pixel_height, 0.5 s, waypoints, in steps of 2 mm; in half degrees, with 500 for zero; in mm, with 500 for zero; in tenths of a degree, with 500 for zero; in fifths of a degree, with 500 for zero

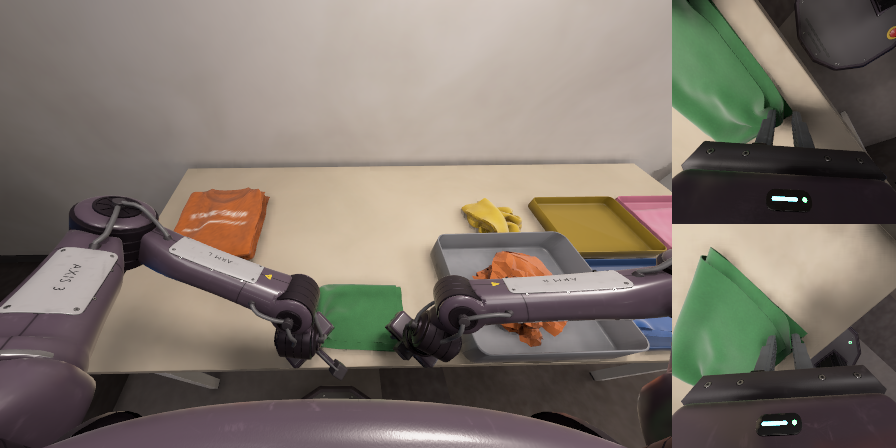R 160 654 162, -7 98 20, 70 19 -69, 22. L -53 655 162, 7 98 21, -70 20 -69, 22. Base. Head 0 50. Camera 679, 0 77 64, 100 0 0

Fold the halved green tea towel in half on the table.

R405340023500500500500 L310341022 B500500500
